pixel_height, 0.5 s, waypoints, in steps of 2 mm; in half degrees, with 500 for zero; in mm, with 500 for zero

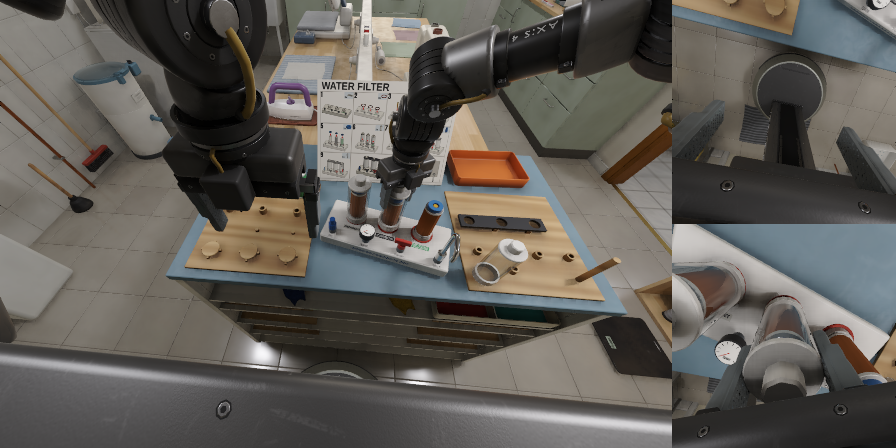R 146 437 398, 0 100 0, 93 0 37, 56. L -88 243 181, 0 100 0, 100 0 -8, 110. Camera 1463, 0 80 60, 100 0 0

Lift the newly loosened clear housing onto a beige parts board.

R395196515500380500491 L265222610
